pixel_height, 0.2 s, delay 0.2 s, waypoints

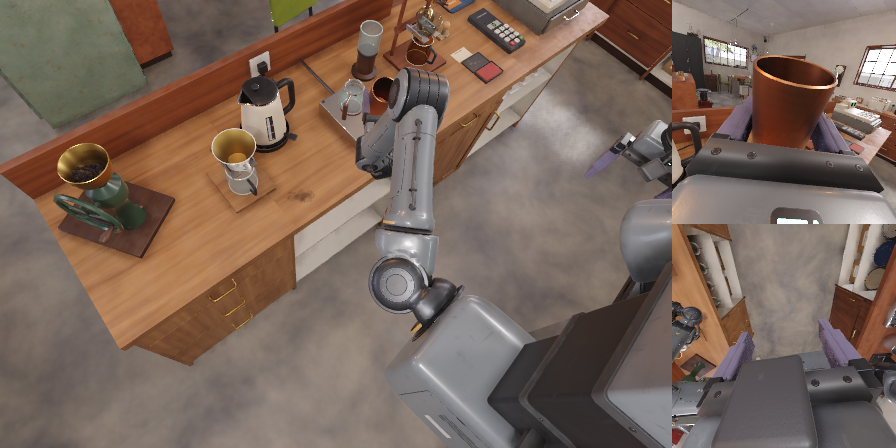R 530 556 343, 0 100 0, 72 0 -69, 94. L 192 858 802, -3 -20 98, 100 2 3, 74. Base. Camera 1206, 7 90 42, 100 -8 0

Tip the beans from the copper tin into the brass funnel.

R604198610 L377105308500500500494 B500500500
